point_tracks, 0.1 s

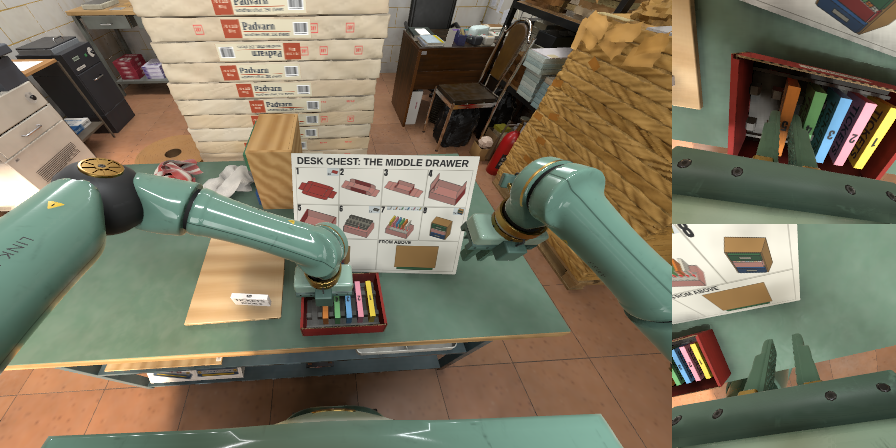R 279 61 500, -2 50 87, 100 0 2, 20. L -24 176 565, 0 65 76, 100 -3 2, 11. Base. Head -2 50. Camera 589, 0 -64 -77
0: (510.0, 224.0, 0.396)
1: (462.8, 253.3, 0.500)
2: (482.6, 253.3, 0.501)
10: (322.2, 274.0, 0.473)
11: (331.1, 299.5, 0.565)
12: (317.7, 300.0, 0.565)
base: (0.000, 0.000, 0.000)
head: (-0.031, 0.875)

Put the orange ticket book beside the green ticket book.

0: (510.0, 224.0, 0.397)
1: (462.9, 253.3, 0.500)
2: (482.6, 253.3, 0.501)
10: (322.3, 274.0, 0.474)
11: (334.2, 299.4, 0.566)
12: (314.7, 300.0, 0.565)
